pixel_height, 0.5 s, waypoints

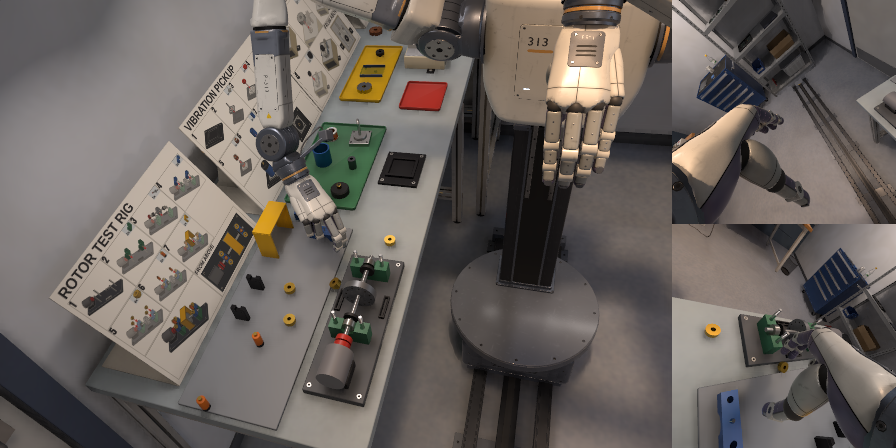R -156 858 776, 1 100 -9, 56 -8 -83, 75, tips 15 2 124, 23 91 125, 7 92 125, -10 41 66, -21 39 60. L 200 461 524, 0 100 0, 30 0 95, 96, tips 15 12 123, 21 -106 124, 4 -106 125, -13 -107 122, -28 -104 102. Base. Camera 948, -12 73 68, 99 16 0

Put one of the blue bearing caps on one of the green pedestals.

R312210054507428504499t500499500i500500500r500500499l500500500 L556143487500500500500 B500500500
